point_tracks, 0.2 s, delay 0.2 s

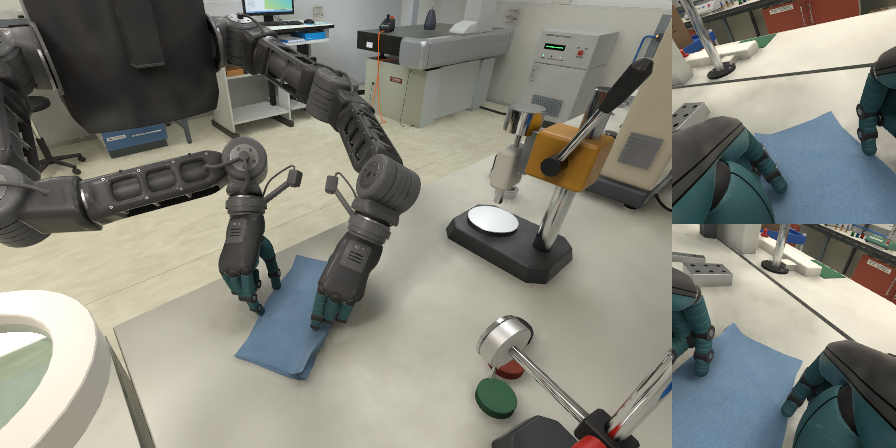R -114 119 594, 27 84 47, -30 54 -79, 28, tips 15 17 124, 15 76 126, 6 44 74, -10 40 66. L -20 137 568, -27 75 61, 30 -54 79, 27, tips 15 -17 124, 15 -76 125, 6 -44 74, -10 -40 66. Camera 450, 0 -82 -57
0: (237.9, 235.0, 0.538)
1: (272.8, 284.7, 0.613)
2: (260.0, 304.6, 0.576)
3: (0.015, 0.017, 0.124)
4: (0.015, 0.076, 0.126)
5: (0.006, 0.044, 0.074)
6: (-0.010, 0.040, 0.066)
10: (343.7, 257.3, 0.495)
11: (327.1, 298.6, 0.587)
12: (317.3, 320.2, 0.549)
13: (0.015, -0.017, 0.124)
14: (0.015, -0.076, 0.125)
15: (0.006, -0.044, 0.074)
16: (-0.010, -0.040, 0.066)

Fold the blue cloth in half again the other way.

0: (238.6, 237.0, 0.540)
1: (272.0, 288.2, 0.611)
2: (261.9, 303.9, 0.582)
3: (0.015, 0.026, 0.123)
4: (0.016, 0.067, 0.124)
5: (0.006, 0.044, 0.072)
6: (-0.010, 0.041, 0.064)
10: (343.7, 259.5, 0.497)
11: (326.4, 302.0, 0.586)
12: (318.3, 320.1, 0.555)
13: (0.016, -0.024, 0.123)
14: (0.016, -0.069, 0.124)
15: (0.006, -0.044, 0.072)
16: (-0.010, -0.040, 0.064)
